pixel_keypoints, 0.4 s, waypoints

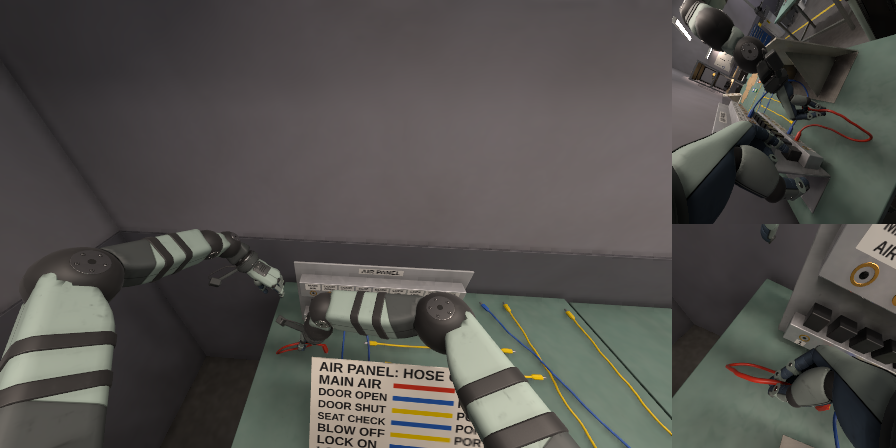R -101 357 657, -43 86 27, 25 -18 95, 0, tips 13 35 105, 20 42 106, 5 39 106, -8 35 50. L -189 207 674, 6 74 67, -95 -16 26, 26, tips 13 -13 104, 13 -66 106, 5 -37 62, -8 -34 55. Base. Camera 1598, 0 -82 -58

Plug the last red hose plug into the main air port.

R482634500t500507498i499498499m500496498r500500500 L410552431418586449435591447t500500500i500500500m500501499r500500500 B500500500
